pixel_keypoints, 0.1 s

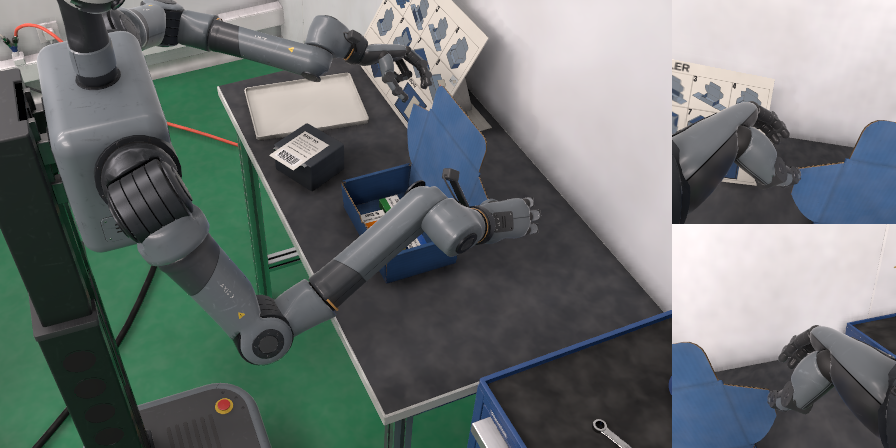R 306 -26 1524, 8 -6 100, 99 -6 -8, 48, tips 16 15 123, 26 79 125, 6 79 125, -15 79 121. L 168 -293 1794, 55 83 9, -75 53 -40, 48, tips 17 -14 124, 26 -78 125, 6 -79 125, -13 -40 66. Base. Camera 1271, -2 -71 -70

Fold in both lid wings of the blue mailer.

R672482501645479501685476501t500500500i500500500m500500500r500500500 L546226500564309499588285500t500500500i500500500m500500500r500500500 B500500500
